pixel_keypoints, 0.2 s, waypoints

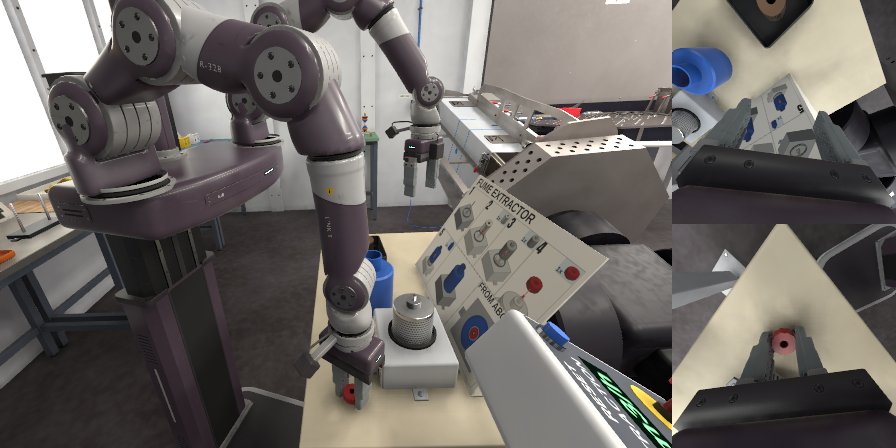R 27 286 541, 3 91 41, -80 -22 55, 30. L 216 -94 809, 4 91 41, 74 -30 61, 82. Base. Camera 1348, -4 -91 -41

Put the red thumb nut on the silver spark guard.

R514657489525747495505731483 L587372500 B500500500
